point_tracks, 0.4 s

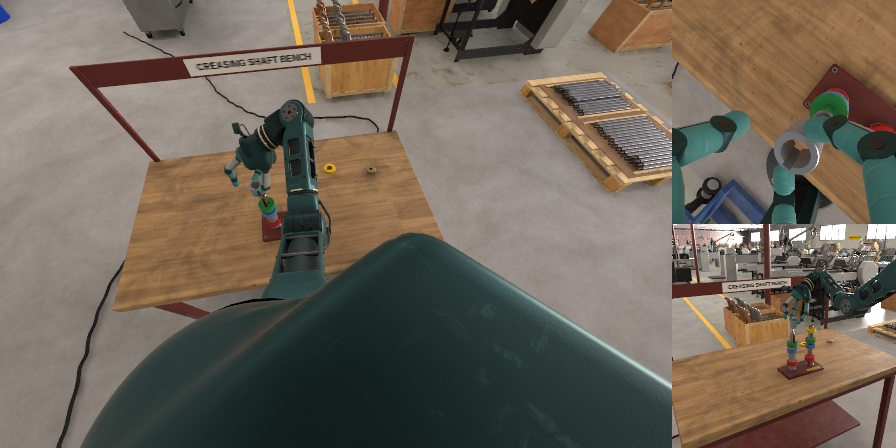R -243 -117 700, -39 54 75, 89 0 47, 48, tips 0 -39 153, 23 13 154, -26 15 155. Base. Camera 852, 0 -49 -87
0: (256.6, 150.6, 0.610)
1: (237.7, 181.4, 0.684)
2: (262.3, 183.2, 0.716)
3: (0.000, -0.039, 0.153)
4: (0.023, 0.013, 0.154)
5: (-0.026, 0.015, 0.155)
base: (0.000, 0.000, 0.000)

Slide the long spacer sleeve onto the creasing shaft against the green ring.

0: (257.6, 150.1, 0.633)
1: (243.2, 179.9, 0.714)
2: (261.9, 182.3, 0.734)
4: (0.013, 0.007, 0.150)
5: (-0.016, 0.009, 0.152)
